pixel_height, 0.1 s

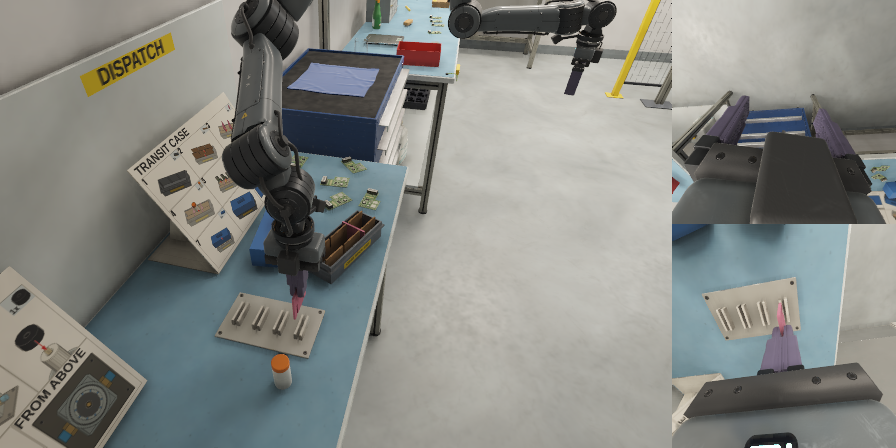R -73 576 514, -1 100 -1, 97 0 -23, 3. L 741 490 1274, 0 100 0, -51 0 -86, 94. Base. Camera 708, 0 64 77, 100 1 0

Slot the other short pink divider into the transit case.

R303276132501485500497 L572084218500500500500 B500500500
